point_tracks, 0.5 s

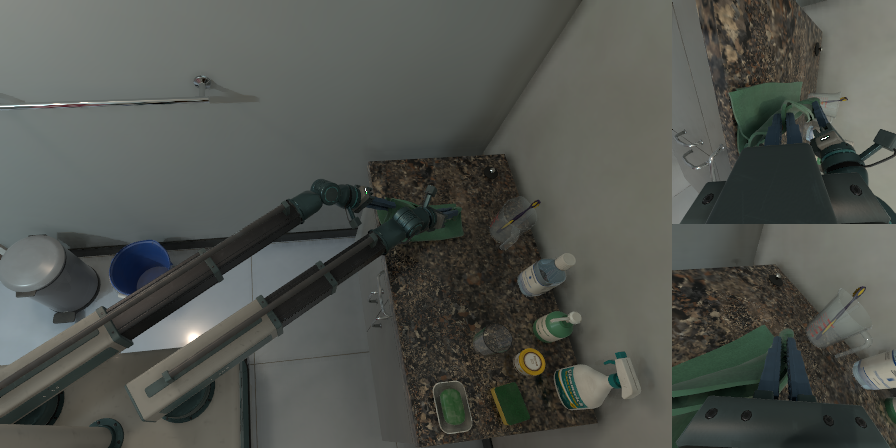R 354 -37 1298, 69 -14 71, 69 42 -59, 8. L 163 -53 1288, 81 14 57, 56 -50 -66, 6. Camera 2075, 7 -44 -90
0: (430.0, 215.8, 1.213)
1: (447.1, 209.0, 1.306)
2: (454.8, 212.7, 1.290)
10: (358.2, 198.5, 1.219)
11: (391.6, 203.1, 1.279)
12: (386.1, 207.7, 1.297)

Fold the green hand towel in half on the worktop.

0: (425.0, 223.6, 1.256)
1: (442.7, 216.4, 1.347)
2: (449.1, 219.5, 1.333)
10: (355.9, 206.7, 1.263)
11: (388.8, 210.4, 1.321)
12: (383.2, 215.0, 1.340)
